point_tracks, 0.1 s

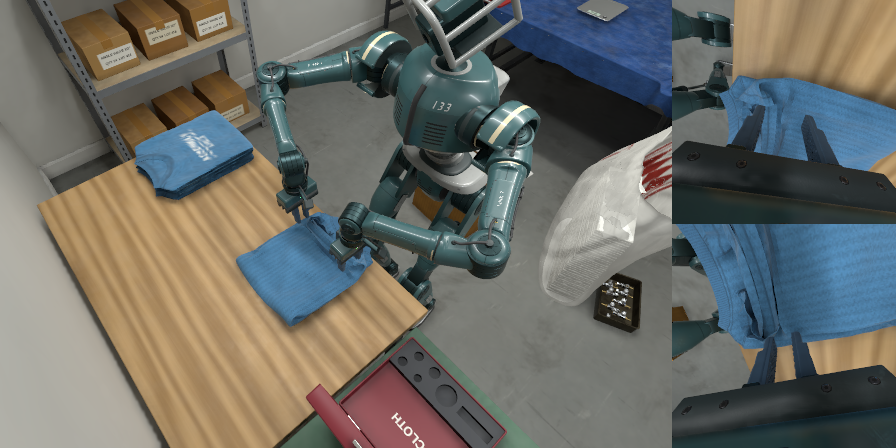R -102 -23 1258, 7 63 77, -76 53 -37, 20. L 37 100 1164, -3 54 84, -75 54 -37, 48. Base. Camera 1871, 0 -60 -80
0: (295.2, 187.0, 1.166)
1: (306.1, 211.7, 1.266)
2: (295.4, 218.8, 1.251)
10: (351.1, 237.0, 1.064)
11: (339.3, 266.7, 1.151)
12: (357.7, 252.5, 1.177)
base: (0.000, 0.000, 0.000)

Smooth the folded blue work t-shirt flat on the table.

0: (288.0, 197.7, 1.163)
1: (302.4, 218.2, 1.266)
2: (292.6, 225.8, 1.256)
10: (342.7, 245.4, 1.067)
11: (339.7, 269.1, 1.166)
12: (350.3, 260.0, 1.177)
